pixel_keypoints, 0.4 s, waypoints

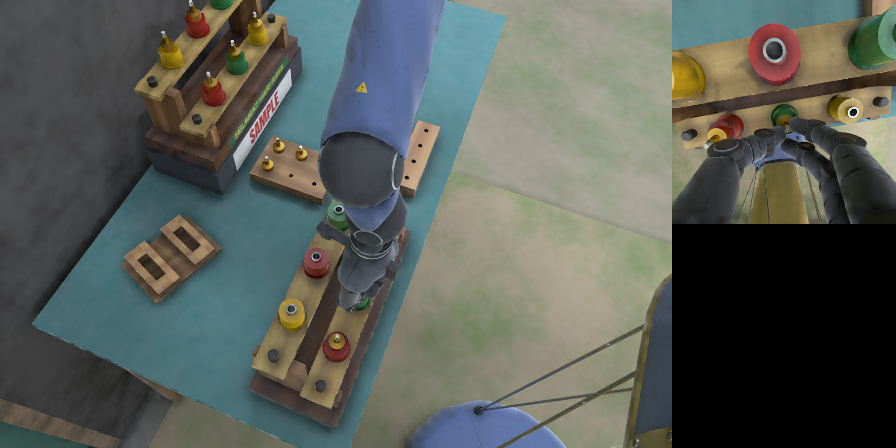R 45 109 839, -1 46 89, 58 -72 39, 0, tips 0 -9 177, 15 16 179, -15 6 177. Base. Camera 944, 2 -50 -86

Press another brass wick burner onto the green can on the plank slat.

R530552501518610495532579507t500485500i500510499m500516501 B500500500
